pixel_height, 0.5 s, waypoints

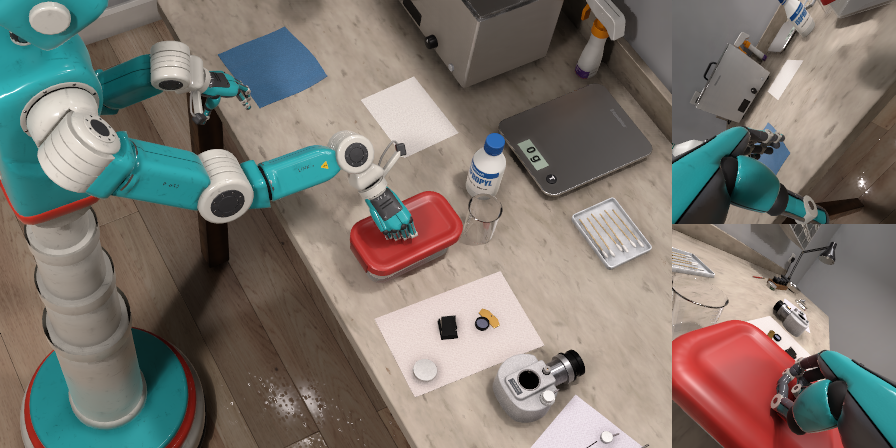R 186 1454 905, 31 95 3, 51 -14 -85, 0, tips 11 32 71, 12 36 72, 4 29 45, -6 26 40, -14 26 36. L -100 1428 1103, 0 100 0, -88 0 -47, 63, tips 10 8 81, 14 -69 82, 3 -70 83, -8 -70 80, -19 -69 68. Camera 1516, 5 85 53, 100 -5 0

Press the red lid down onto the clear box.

R403233054500500501500t507521473i508474470m500500497r500501497l500501497 L224111088
